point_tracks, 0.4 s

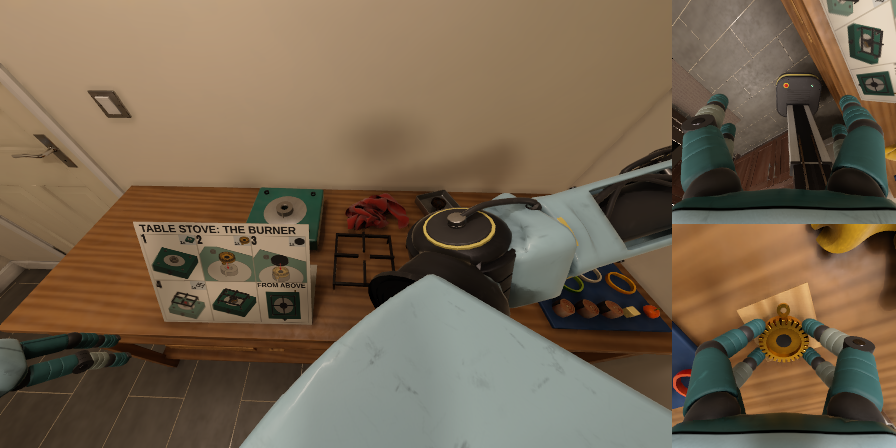R 480 164 689, 0 65 76, -92 -30 25, 36, tips 19 -26 130, 19 26 130, -19 29 131, -19 -29 131. L -352 215 280, 0 64 76, 62 -60 51, 112, tips 19 66 131, 19 -66 131, -19 -66 131, -19 66 131. Base. Head -52 50. Camera 671, 0 -64 -77
0: (515.1, 255.4, 0.597)
1: (501.3, 279.7, 0.682)
2: (481.2, 273.1, 0.696)
3: (0.019, -0.026, 0.130)
4: (0.019, 0.026, 0.130)
5: (-0.019, 0.029, 0.131)
6: (-0.019, -0.029, 0.131)
10: (-83.9, 387.2, 0.188)
11: (112.4, 348.5, 0.313)
12: (-21.5, 454.7, 0.247)
13: (0.019, 0.066, 0.131)
14: (0.019, -0.066, 0.131)
15: (-0.019, -0.066, 0.131)
16: (-0.019, 0.066, 0.131)
base: (0.000, 0.000, 0.000)
head: (-0.908, 0.871)

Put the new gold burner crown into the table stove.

0: (527.5, 242.4, 0.556)
1: (508.3, 269.2, 0.642)
2: (492.4, 264.1, 0.652)
3: (0.019, -0.021, 0.129)
4: (0.019, 0.017, 0.128)
5: (-0.019, 0.017, 0.128)
6: (-0.019, -0.017, 0.128)
10: (-84.1, 387.1, 0.188)
11: (112.3, 348.3, 0.314)
12: (-21.3, 454.2, 0.247)
